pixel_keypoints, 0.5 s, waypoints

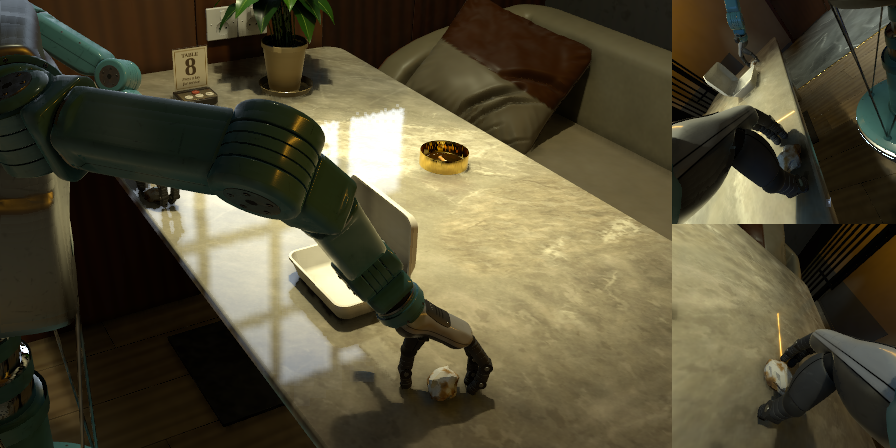R 140 212 1135, -1 86 50, 100 1 1, 72, tips 15 3 125, 21 89 126, 4 90 125. L -343 -61 1569, -2 87 49, -71 -36 60, 66, tips 15 -7 125, 21 -87 126, 4 -87 125. Camera 766, 3 -86 -50

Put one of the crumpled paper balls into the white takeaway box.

R607626501575732501627732500t500511500i500489500m500486500 L312365501308444497327461505t500489500i500511500m500514500
